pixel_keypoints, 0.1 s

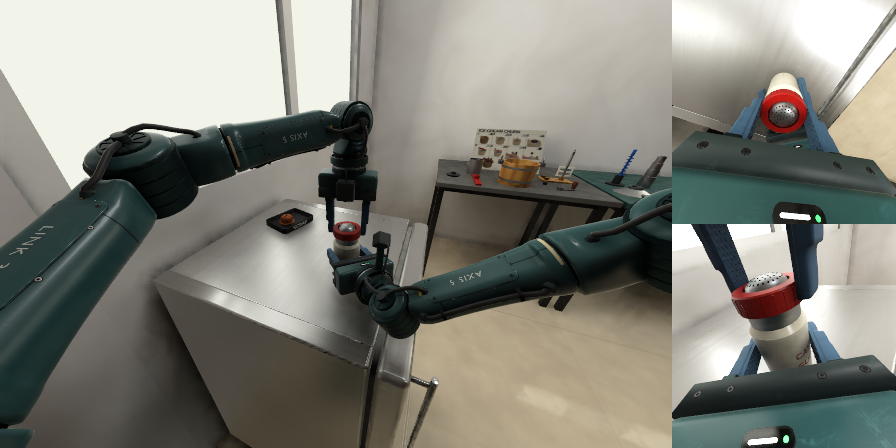R 21 64 522, -32 -32 89, 95 -15 29, 60. L 24 7 484, 0 88 47, 98 9 -17, 59. Base. Camera 1208, 0 -88 -47

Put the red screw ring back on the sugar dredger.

R531581499494543502521535497 L512423503526508505495503501 B500500500
